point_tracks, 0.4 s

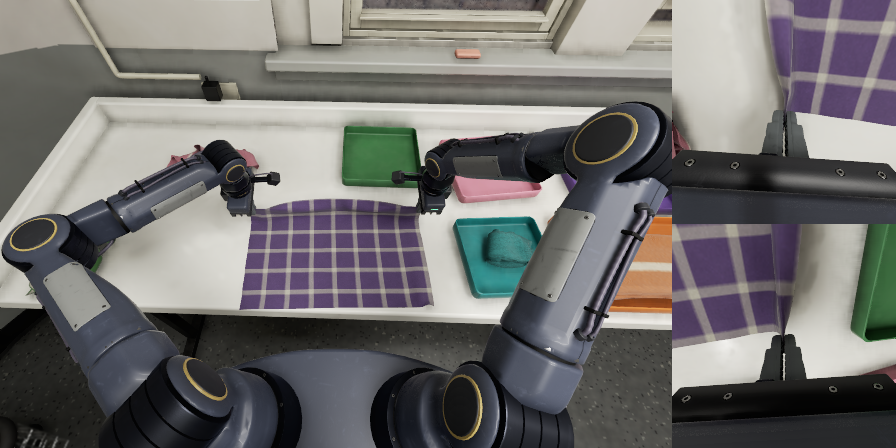R 228 -44 853, 1 39 92, -1 -92 39, 2. L -227 -40 850, 0 39 92, 1 92 -39, 3. Base. Head 0 56. Camera 749, 0 -56 -83
0: (432.1, 184.1, 0.742)
1: (420.3, 210.3, 0.848)
2: (419.3, 202.8, 0.857)
10: (237.8, 186.0, 0.739)
11: (250.0, 212.0, 0.845)
12: (250.8, 204.4, 0.854)
base: (0.000, 0.000, 0.000)
head: (0.001, 0.979)

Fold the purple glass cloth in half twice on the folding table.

0: (437.0, 201.3, 0.705)
1: (423.1, 219.1, 0.819)
2: (422.6, 211.1, 0.824)
10: (233.4, 203.7, 0.703)
11: (247.5, 221.0, 0.818)
12: (247.9, 213.2, 0.822)
head: (0.000, 0.979)
